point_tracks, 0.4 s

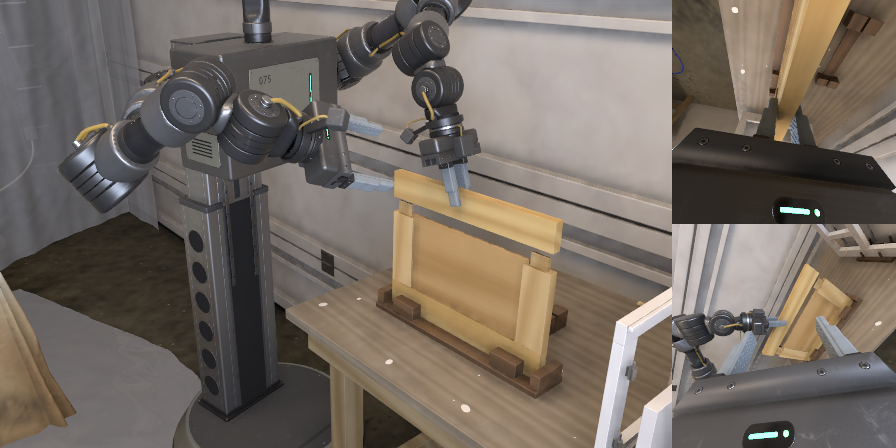R 62 -98 956, 82 12 57, 14 90 -40, 84. L 231 -48 1213, 22 97 13, 78 -26 57, 19. Camera 731, -2 -92 -39
0: (308.5, 139.8, 0.888)
1: (371.3, 126.1, 0.977)
2: (383.1, 187.1, 0.935)
10: (446.4, 133.9, 1.198)
11: (466.3, 195.0, 1.224)
12: (452.2, 199.8, 1.202)

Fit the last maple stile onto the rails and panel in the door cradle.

0: (308.2, 139.8, 0.888)
1: (371.0, 125.9, 0.977)
2: (382.9, 186.9, 0.935)
10: (446.8, 135.5, 1.199)
11: (462.9, 197.8, 1.220)
12: (455.7, 200.2, 1.208)
